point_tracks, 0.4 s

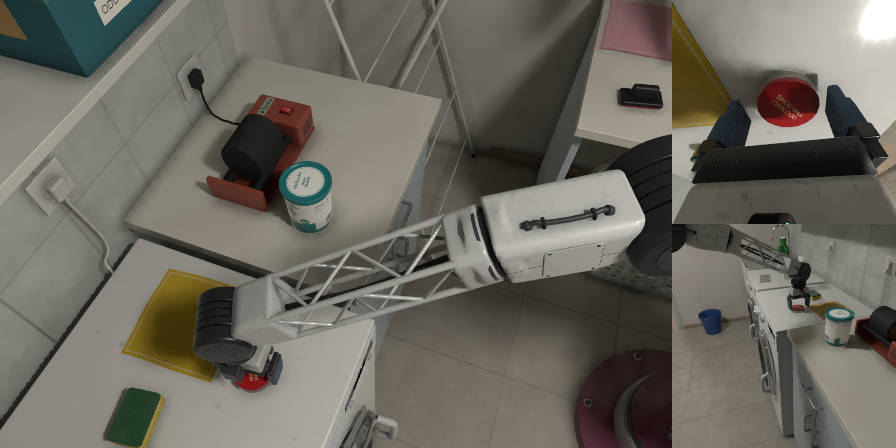R -159 262 969, 7 56 82, 96 19 -21, 94. Camera 957, -6 -57 -82
0: (234.3, 340.4, 0.871)
1: (220.6, 357.6, 0.981)
2: (277.8, 372.6, 0.958)

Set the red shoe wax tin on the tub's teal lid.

0: (236.3, 343.8, 0.883)
1: (232.4, 363.0, 0.990)
2: (269.0, 372.6, 0.974)
